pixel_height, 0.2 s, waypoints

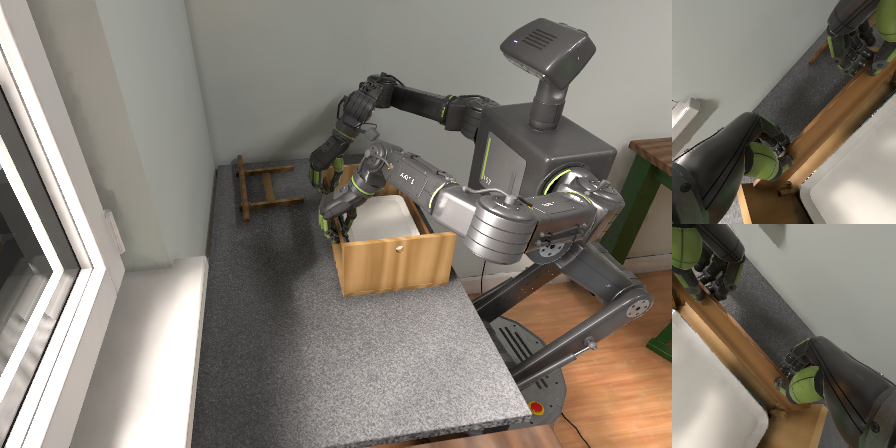R -22 637 1029, 7 100 1, -91 7 -42, 1, tips 17 42 123, 21 62 123, 4 56 127, -13 56 122, -28 59 109. L 4 640 847, 7 100 1, 99 -7 -10, 2, tips 16 -39 124, 23 -58 125, 5 -54 125, -12 -51 122, -27 -53 109. Base. Camera 763, -1 59 81, 100 1 0

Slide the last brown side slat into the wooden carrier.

R330189124499500508499t497524488i500492497m501480489r500500500l500500500 L341232121499500508498t495469483i497519492m500512493r500504498l500500500 B500500500
